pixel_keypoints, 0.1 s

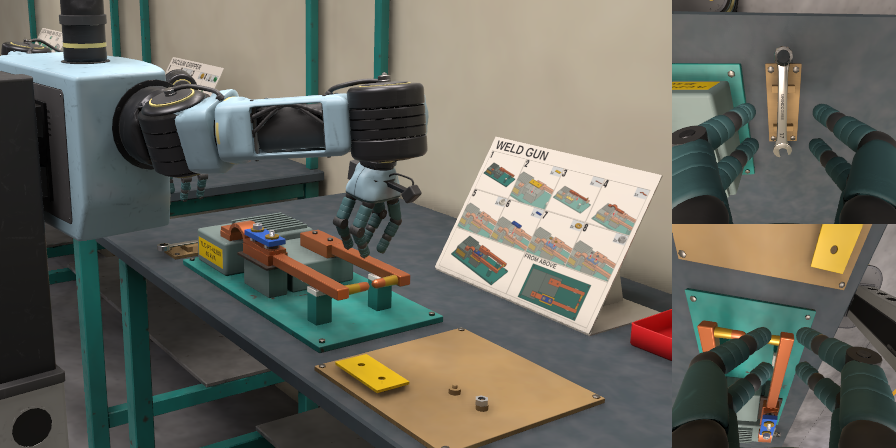R 47 30 1501, -12 92 38, -72 18 -67, 21, tips 19 -19 131, 19 19 131, -19 19 131, -19 -18 131. L -321 -72 2001, 0 95 31, -54 -26 80, 49, tips 19 33 131, 19 -32 131, -19 -32 131, -19 33 131. Base. Camera 611, 1 -96 -27

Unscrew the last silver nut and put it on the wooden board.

R507408540513506539488510547i500500500m500500500r500500500 L347366500342442501357454499t500500500i500500500m500500500r500500500
